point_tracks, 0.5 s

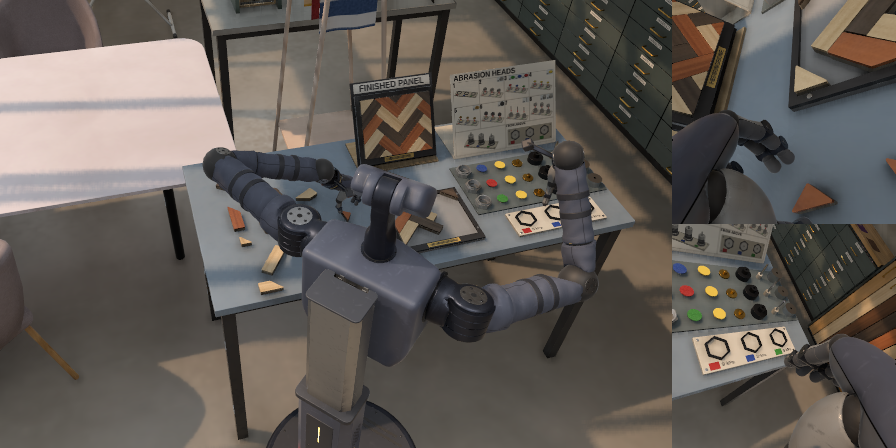R 581 -94 1756, -5 69 72, 52 -60 61, 96, tips 15 -12 123, 21 106 124, 4 106 125, -13 107 122, -28 104 102. L 37 -61 2113, -5 69 72, -74 46 -49, 48, tips 15 -16 124, 24 -78 125, 7 -78 125, -10 -40 66, -22 -39 60. Base. Camera 1530, 5 -69 -72
0: (565.4, 153.5, 1.670)
1: (544.9, 200.5, 1.721)
2: (558.8, 176.1, 1.792)
3: (0.015, -0.012, 0.123)
4: (0.021, 0.106, 0.124)
5: (0.004, 0.106, 0.125)
6: (-0.013, 0.107, 0.122)
7: (-0.028, 0.104, 0.102)
10: (348.9, 176.4, 2.027)
11: (338.9, 208.9, 2.096)
12: (354.2, 199.5, 2.130)
13: (0.015, -0.016, 0.124)
14: (0.024, -0.078, 0.125)
15: (0.007, -0.078, 0.125)
16: (-0.010, -0.040, 0.066)
17: (-0.022, -0.039, 0.060)
base: (0.000, 0.000, 0.000)

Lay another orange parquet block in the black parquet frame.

0: (565.4, 153.5, 1.671)
1: (544.9, 200.5, 1.722)
2: (558.9, 176.1, 1.792)
10: (348.6, 180.4, 2.039)
11: (337.2, 211.2, 2.113)
12: (355.2, 204.7, 2.138)
13: (0.015, -0.015, 0.124)
15: (0.007, -0.079, 0.125)
17: (-0.021, -0.039, 0.060)
